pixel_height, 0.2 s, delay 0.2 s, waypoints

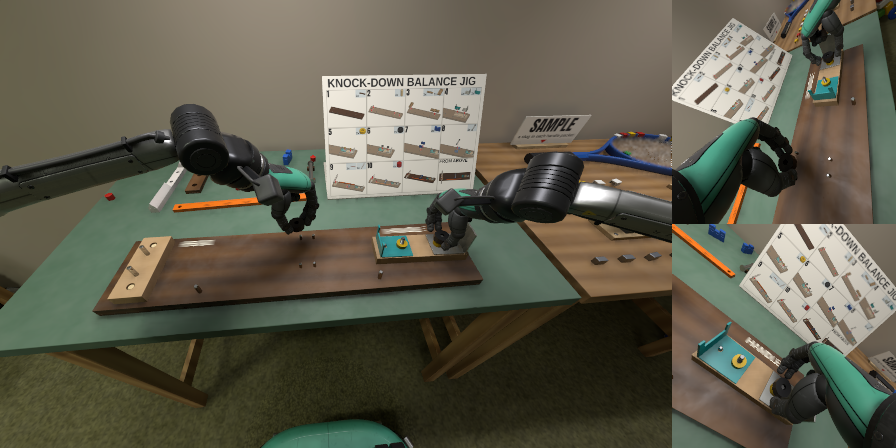R 216 362 323, 1 100 0, -13 0 99, 35, tips 15 22 124, 24 72 125, 6 72 126, -10 41 66, -21 39 59. L -70 327 321, 0 100 0, -71 -1 -71, 23, tips 16 -27 125, 24 -64 125, 7 -66 126, -10 -41 61, -21 -40 56. Base. Head -5 38. Camera 434, 1 72 70, 100 -1 0

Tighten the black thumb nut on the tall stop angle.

R440234073501443501499t500500500i500500500m500500500r500500500l500500500 L296222107501500499485t500496499i500501500m500503499r500500499l500500500 B500500500
